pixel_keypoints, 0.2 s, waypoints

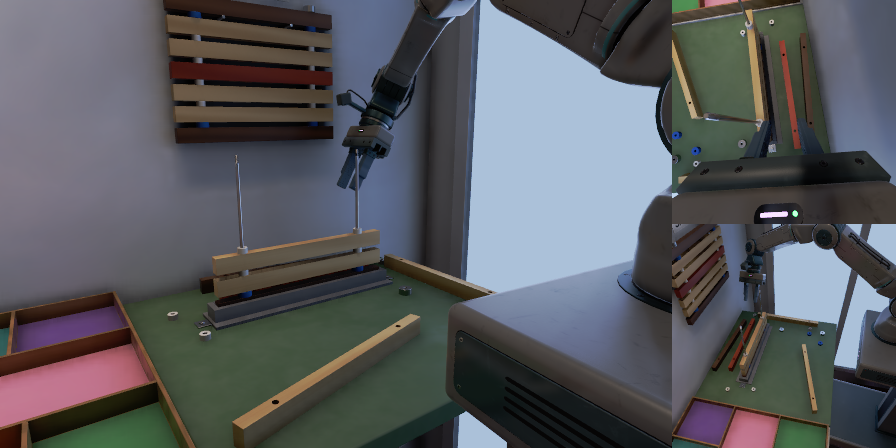R 27 -84 914, -40 91 -5, -50 -18 85, 38. Base. Camera 315, -1 -98 -21

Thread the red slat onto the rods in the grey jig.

R512377500500461502485456501 B500500500
